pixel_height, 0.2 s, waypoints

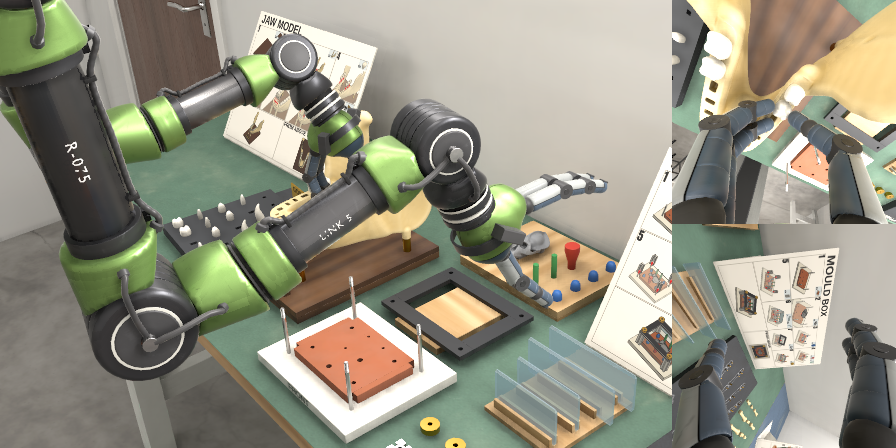R 216 548 883, 81 48 34, 41 -87 27, 126, tips 0 -75 146, 12 74 147, -12 74 147. L -58 658 1240, -4 100 4, 88 5 -48, 14, tips 0 13 144, 12 -18 146, -12 -18 146. Base. Camera 809, -5 49 87, 100 10 0

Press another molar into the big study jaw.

R564240261t500500500i500500500m500500500 L338197155500500500499t500499500i500502500m500501500 B500500500
